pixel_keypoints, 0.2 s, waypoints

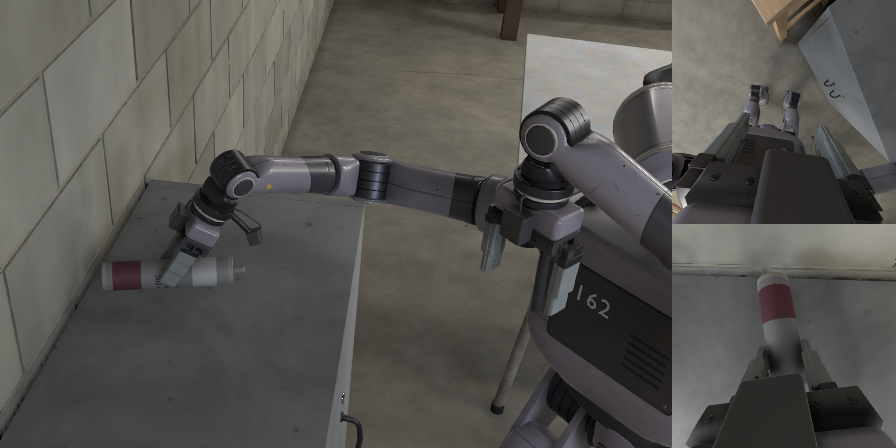R -279 74 1458, -56 74 38, -15 -54 83, 47. L 231 70 1072, -5 83 55, -62 -46 63, 94. Camera 935, 5 -83 -55

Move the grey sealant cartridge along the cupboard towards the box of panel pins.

R371484500334577503335548497 L702460500
